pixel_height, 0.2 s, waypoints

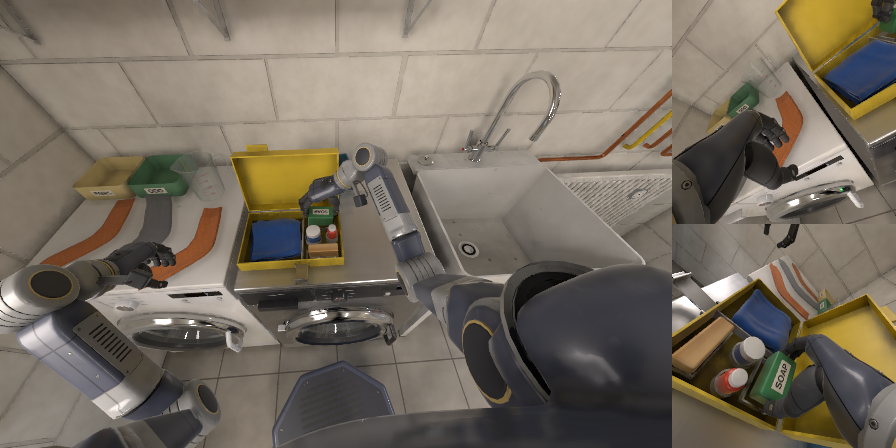R -47 523 469, -9 99 12, -99 -8 -6, 73, tips 17 3 125, 23 91 125, 6 91 125, -10 43 56, -22 42 51. L -401 483 241, -1 100 9, 11 9 -99, 36, tips 15 -21 124, 21 -72 125, 4 -72 125, -12 -73 122, -28 -75 109. Base. Head -17 51. Camera 597, 0 78 63, 100 0 0

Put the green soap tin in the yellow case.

R320212068500500500485t501518500i499490500m500492499r500500500l500500500 L165271113500500500499t500500499i500500500m500500500r500500500l499501501 B500500500 E499500
